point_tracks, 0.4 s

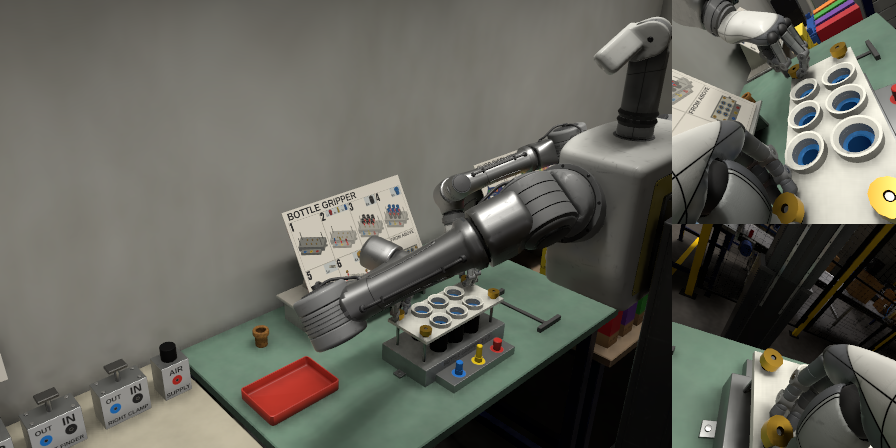R 350 145 1744, 1 90 43, 24 42 -88, 22, tips 15 30 134, 26 69 135, 7 67 135, -11 44 64. L 155 217 1591, -1 91 42, -41 38 -83, 23, tips 15 -31 134, 25 -69 135, 7 -70 135, -11 -44 64. Base. Camera 1016, -1 -91 -42
0: (468.3, 237.1, 1.692)
1: (461.7, 273.2, 1.762)
2: (468.1, 280.7, 1.725)
3: (0.015, 0.030, 0.134)
4: (0.026, 0.069, 0.135)
5: (0.007, 0.067, 0.135)
6: (-0.011, 0.044, 0.064)
10: (400.4, 268.5, 1.541)
11: (395.1, 315.7, 1.574)
12: (400.9, 307.1, 1.609)
13: (0.015, -0.031, 0.134)
14: (0.025, -0.069, 0.135)
15: (0.007, -0.070, 0.135)
16: (-0.011, -0.044, 0.064)
base: (0.000, 0.000, 0.000)

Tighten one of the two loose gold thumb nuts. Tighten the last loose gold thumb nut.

0: (469.1, 236.9, 1.694)
1: (467.6, 274.7, 1.755)
2: (463.6, 278.9, 1.734)
3: (0.017, 0.048, 0.129)
4: (0.024, 0.060, 0.133)
5: (0.007, 0.061, 0.132)
6: (-0.011, 0.046, 0.060)
10: (399.9, 268.1, 1.542)
11: (392.7, 312.0, 1.588)
12: (403.2, 309.9, 1.597)
13: (0.015, -0.046, 0.130)
14: (0.025, -0.066, 0.133)
15: (0.006, -0.064, 0.132)
16: (-0.011, -0.045, 0.061)
